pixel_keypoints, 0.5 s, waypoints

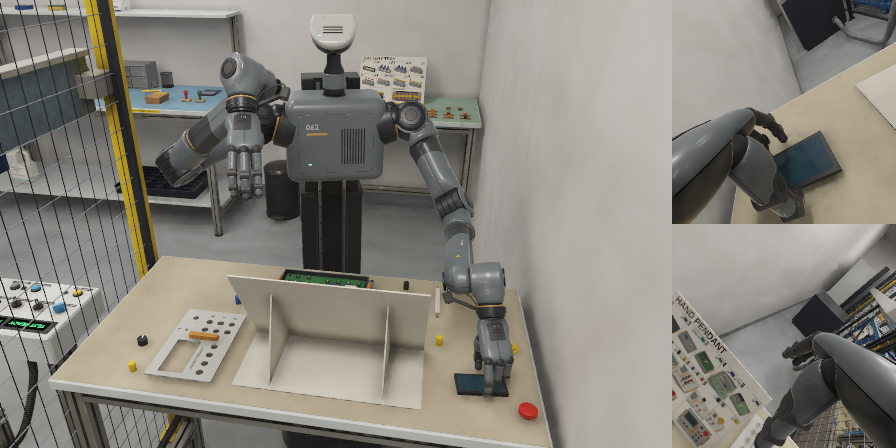R -168 -88 1088, 0 89 45, 8 45 -89, 96, tips 17 -13 122, 29 106 123, 6 107 125, -18 107 121. L 328 342 1176, 0 89 46, -8 -45 89, 43, tips 17 -6 120, 27 -87 121, 6 -43 75, -13 -40 67. Camera 863, 0 -89 -45

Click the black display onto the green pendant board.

R413348500 L653669504641716506651750501t500500500i500500500m500500500r500500500
